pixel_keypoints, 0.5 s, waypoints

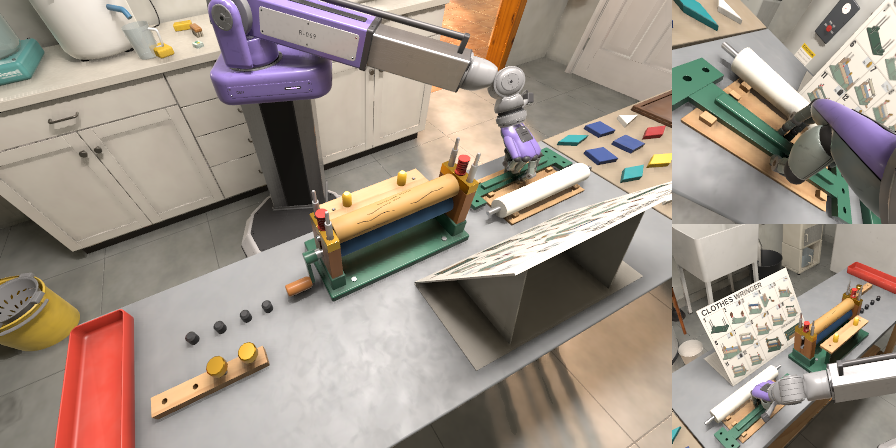R 478 -136 810, 6 65 75, 42 67 -61, 29, tips 14 27 122, 23 71 123, 7 72 123, -8 29 63, -17 31 56. Base. Camera 586, -7 -65 -76

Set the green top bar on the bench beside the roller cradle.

R694367504667415506684434500t500497500i500504500m500504500r500500500l500500500 B500500500
